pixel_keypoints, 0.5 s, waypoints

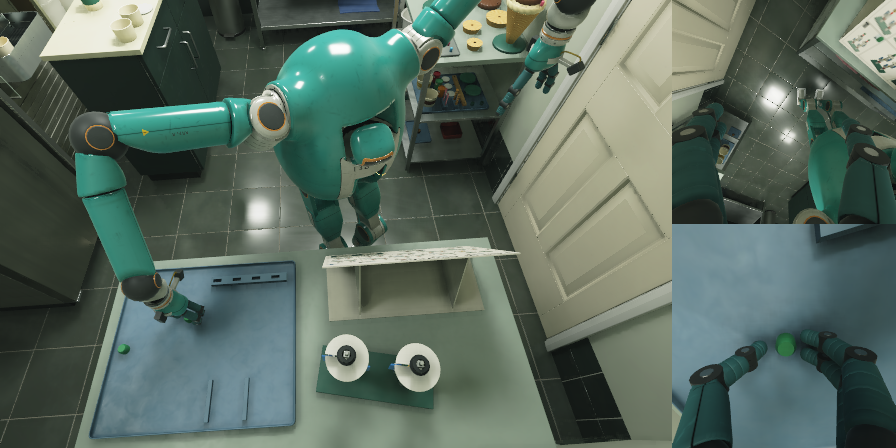R -400 246 931, 3 51 86, 99 10 -9, 36, tips 0 -27 145, 12 26 146, -12 26 146. L 453 -307 842, 3 52 86, -83 49 -26, 126, tips 0 75 145, 12 -74 147, -12 -74 147. Base. Camera 939, -3 -51 -86

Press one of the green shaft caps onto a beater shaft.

R331614502343634501360637502t500504500i500495500m500495500 L709240500 B500500500
